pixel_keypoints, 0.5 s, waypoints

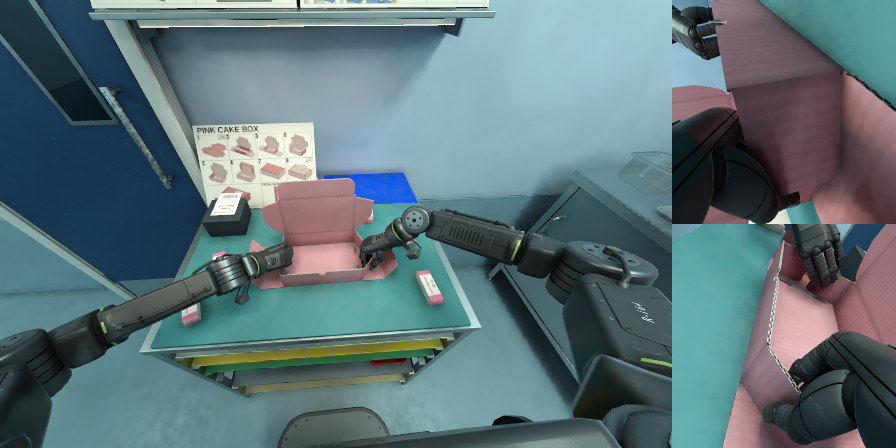R 97 122 648, -4 81 59, -98 -16 15, 0, tips 15 35 103, 18 46 105, 3 40 105, -9 36 100, -23 39 92. L -160 93 670, -13 -11 99, -99 12 -11, 0, tips 9 -33 104, 17 -41 103, 2 -45 106, -10 -46 103, -21 -41 91. Base. Head -5 46. Camera 1451, 0 -69 -72

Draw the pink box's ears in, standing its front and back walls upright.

R538514501536563501529561501t500533478i498477488m501490494r500499499l500501500 L449571521449551516455549516t510462476i499517491m503515491r500507497l498499500 B500500500 E499500
